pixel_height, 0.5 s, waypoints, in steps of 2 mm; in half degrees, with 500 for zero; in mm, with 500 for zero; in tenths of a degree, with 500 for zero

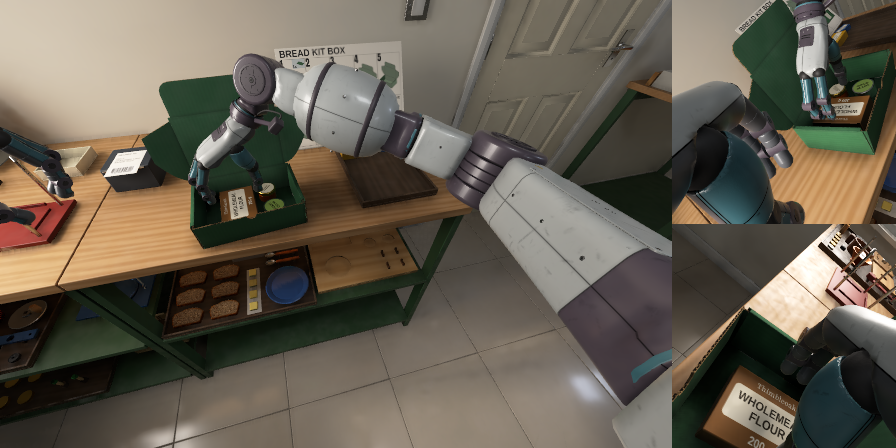R -243 390 476, -2 100 5, -94 0 -35, 88, tips 21 4 153, 30 112 155, 6 112 155. L -459 264 298, 8 98 16, -44 18 -88, 36, tips 21 -30 153, 30 -87 154, 6 -86 154. Base. Camera 1321, 0 73 68, 100 0 0

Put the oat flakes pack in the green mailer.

R234178482499503500499t500500500i500499500m500499500 L038199528500500500501t500500500i500500500m500501500 B500500500
